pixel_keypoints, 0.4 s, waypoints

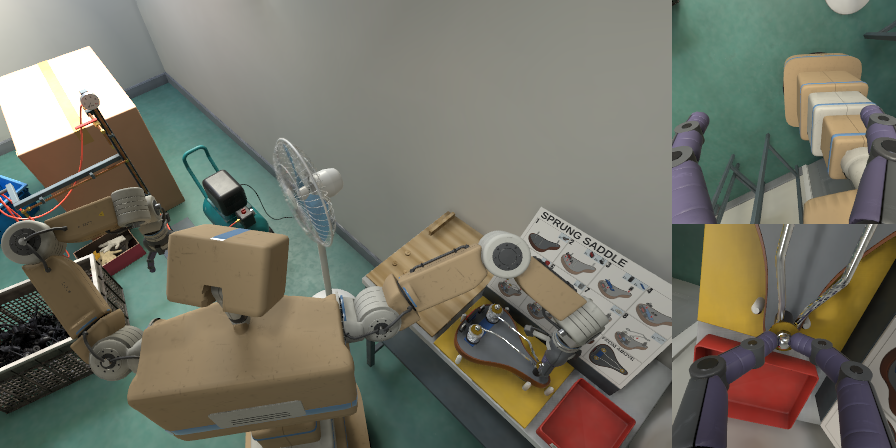R 544 367 1051, 6 63 77, 56 -66 50, 9, tips 0 -13 146, 0 12 147. L -455 118 1158, 6 63 77, 99 -14 3, 126, tips 0 75 146, 0 -74 147. Base. Camera 1203, -7 -63 -77

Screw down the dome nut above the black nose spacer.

R722680500704716498708699502t500495500i500504500 L326522500367554500317565500 B500500500
